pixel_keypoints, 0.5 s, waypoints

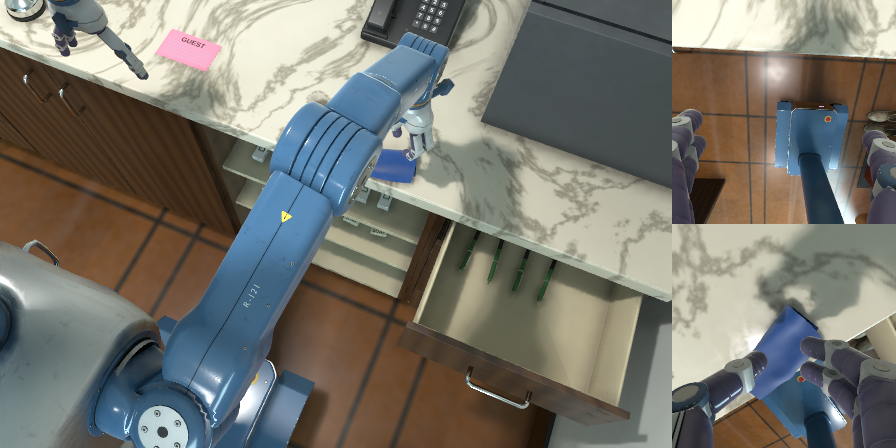R 129 -158 1056, 2 35 94, 56 77 -30, 26, tips 0 -22 146, 12 21 146, -12 21 147. L -404 -289 977, 0 40 92, 92 36 -15, 126, tips 0 75 145, 12 -74 147, -12 -74 147. Camera 1208, 0 -39 -92

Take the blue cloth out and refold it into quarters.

R588343527560383518585399529t500500500i500500500m500501500 L239174500304272500233232500
